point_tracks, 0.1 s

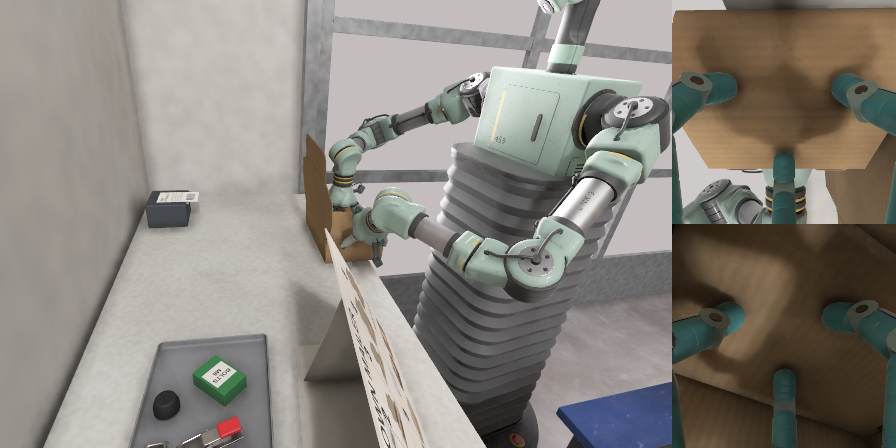R 7 16 1166, -8 90 44, 27 44 -86, 59, tips 0 -38 146, 32 19 146, -32 19 147. L 58 31 995, -25 25 94, -78 52 -35, 73, tips 0 44 147, 38 -22 147, -39 -23 147. Base. Camera 549, 8 -89 -44
0: (340.6, 192.3, 1.114)
1: (333.9, 222.4, 1.200)
2: (340.8, 233.8, 1.132)
3: (0.000, -0.038, 0.146)
4: (0.032, 0.019, 0.146)
5: (-0.032, 0.019, 0.147)
10: (371.9, 223.2, 0.883)
11: (343.3, 243.8, 0.979)
12: (369.6, 225.3, 1.011)
13: (0.000, 0.044, 0.147)
14: (0.038, -0.022, 0.147)
15: (-0.039, -0.023, 0.147)
base: (0.000, 0.000, 0.000)

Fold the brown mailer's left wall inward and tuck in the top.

0: (340.3, 195.0, 1.117)
1: (333.6, 224.1, 1.207)
2: (341.3, 236.8, 1.134)
3: (0.000, -0.039, 0.147)
4: (0.032, 0.020, 0.147)
5: (-0.038, 0.025, 0.149)
10: (371.4, 223.7, 0.884)
11: (343.2, 244.5, 0.980)
12: (369.0, 226.3, 1.012)
15: (-0.038, -0.022, 0.147)
